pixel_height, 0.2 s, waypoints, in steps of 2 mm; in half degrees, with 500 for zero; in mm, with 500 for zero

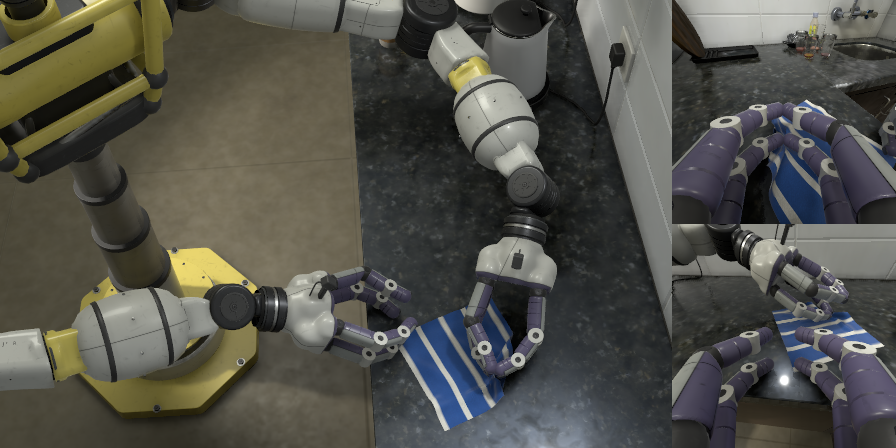R 15 1517 850, 91 40 12, 14 0 -99, 36, tips 30 -31 234, 29 31 234, -29 31 235, -29 -31 235. L 194 1516 745, -27 39 -88, -96 0 29, 0, tips 29 7 235, 29 -12 236, -29 -12 235, -29 11 235. Camera 2420, -6 81 58, 100 7 0

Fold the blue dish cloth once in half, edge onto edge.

R397318450500500500501t500500500i500500500m500500500r500498501 L490358460502504486501t500475487i500535481m500534482r500466482
